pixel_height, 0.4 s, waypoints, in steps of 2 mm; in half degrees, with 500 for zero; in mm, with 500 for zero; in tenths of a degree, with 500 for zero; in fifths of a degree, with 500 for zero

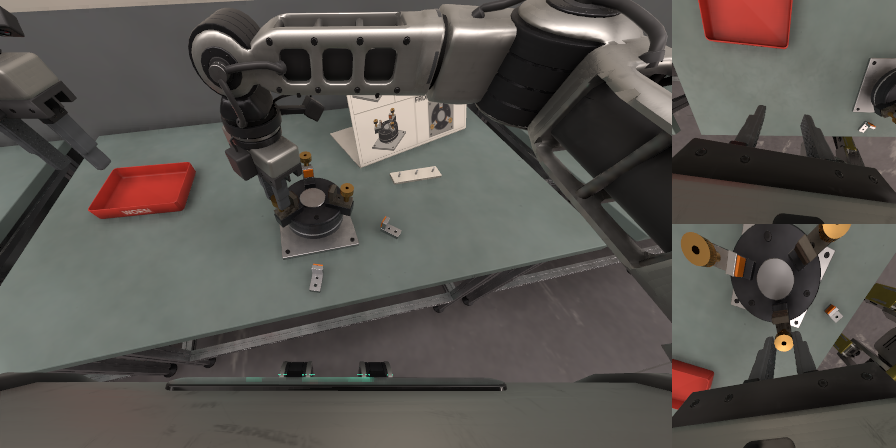R -103 295 264, 0 100 0, 72 0 -70, 24. L -370 210 259, 0 100 0, 100 0 0, 50. Base. Head 0 55. Camera 1293, 0 82 57, 100 0 0

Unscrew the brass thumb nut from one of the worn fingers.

R277196499500500500515 L076158542500500500501 B500500500 E500497
